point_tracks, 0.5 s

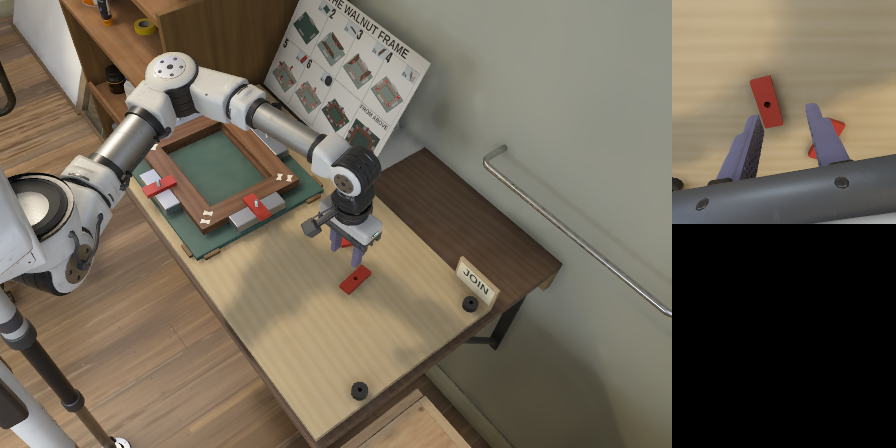R 20 54 1146, -5 62 78, -74 -55 39, 41. Base. Camera 1028, 5 -62 -78
0: (350.0, 211.2, 1.052)
1: (357.4, 260.6, 1.134)
2: (333.5, 242.2, 1.158)
base: (0.000, 0.000, 0.000)

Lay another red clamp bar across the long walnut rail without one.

0: (361.2, 229.4, 1.076)
1: (368.2, 276.3, 1.159)
2: (344.4, 258.2, 1.182)
